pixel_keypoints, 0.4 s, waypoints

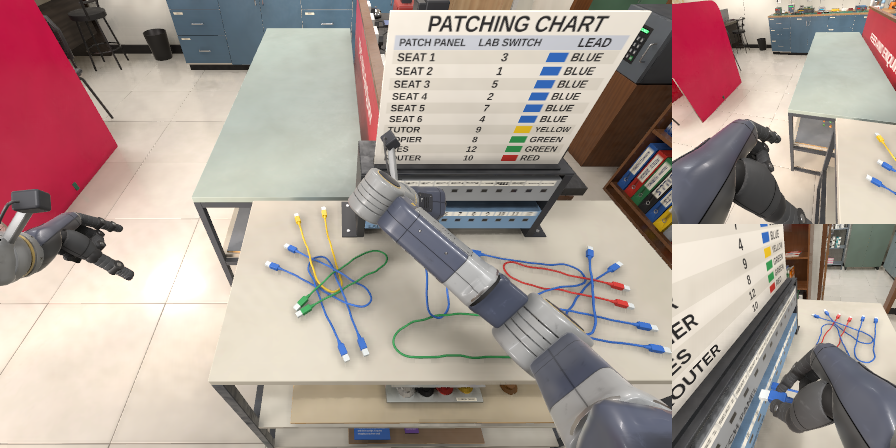R 175 -47 711, 0 4 100, 100 2 0, 1, tips 16 35 124, 16 58 126, 7 45 63, -10 43 56, -22 42 50. L -368 43 551, 45 37 81, 53 62 -58, 72, tips 15 12 123, 15 -106 124, 6 -44 74, -10 -40 66, -21 -39 60. Base. Head 0 47. Camera 1494, 0 -68 -73

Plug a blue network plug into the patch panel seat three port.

R591451532573463527580463526t502514496i502486495m500500499r500500500l500500500 L201497500289564500281510500t500500500i500500500m500500500r500500500l500500500 E499500
